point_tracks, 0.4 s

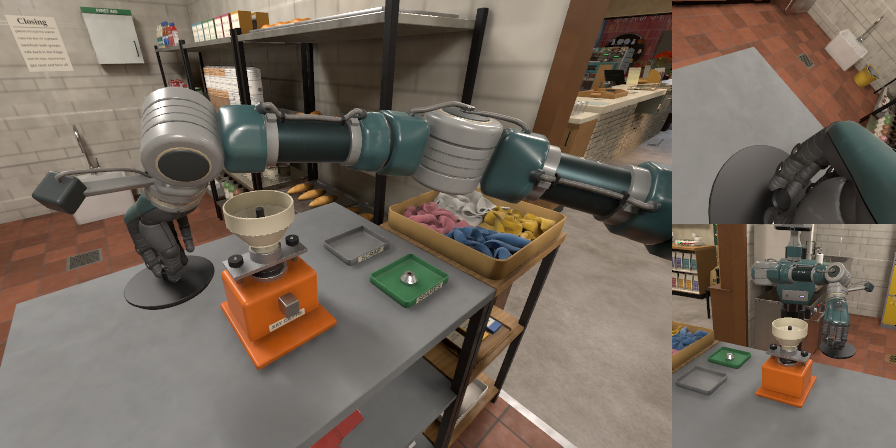R -239 65 429, 1 88 48, -81 -27 51, 12, tips 15 33 124, 21 60 126, 4 60 125, -12 54 122, -28 56 109. Base. Camera 467, -1 -88 -48
0: (139.2, 190.6, 0.371)
1: (172.5, 273.1, 0.421)
2: (160.6, 265.1, 0.437)
3: (0.015, 0.033, 0.124)
4: (0.021, 0.060, 0.126)
5: (0.004, 0.060, 0.125)
6: (-0.012, 0.054, 0.122)
7: (-0.028, 0.056, 0.109)
base: (0.000, 0.000, 0.000)

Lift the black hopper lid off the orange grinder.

0: (153.2, 262.4, 0.412)
1: (181.0, 327.4, 0.466)
2: (172.4, 322.7, 0.474)
3: (0.017, 0.048, 0.119)
4: (0.020, 0.048, 0.122)
5: (0.005, 0.056, 0.124)
6: (-0.012, 0.055, 0.122)
